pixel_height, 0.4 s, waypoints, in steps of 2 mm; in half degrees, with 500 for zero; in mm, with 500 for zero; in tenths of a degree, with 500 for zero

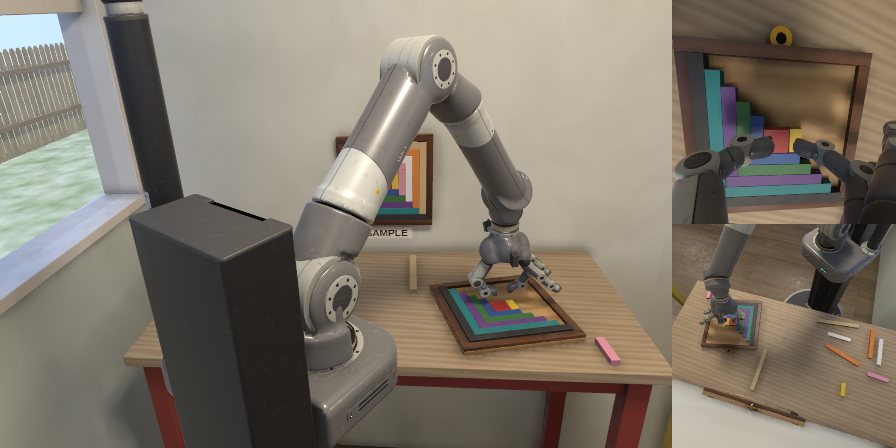R 364 665 1055, 8 99 13, 99 -9 10, 21, tips 0 -24 158, 30 124 158, 0 21 160, -30 120 161. Base. Camera 1573, -3 40 92, 100 6 0

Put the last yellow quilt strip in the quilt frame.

R438281455500504498499t500500500i500501499m500500500r500505496 B500500500
